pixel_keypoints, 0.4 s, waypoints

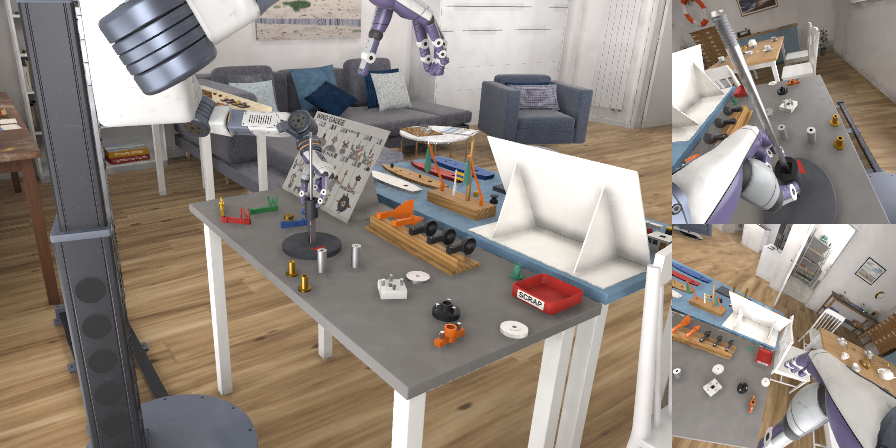R 99 -251 888, -5 88 48, 94 -12 32, 96, tips 15 -12 123, 21 106 124, 4 106 125, -13 107 122, -28 104 102. L -63 -58 1458, -24 97 3, -80 -22 56, 18, tips 15 -24 124, 16 -70 125, 6 -45 62, -10 -42 56, -22 -41 51. Base. Camera 598, 0 -93 -36

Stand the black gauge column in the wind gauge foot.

R569146500 L486402502472467499479469505t501484496i502516496m500500500r500500501l500500501 B500500500
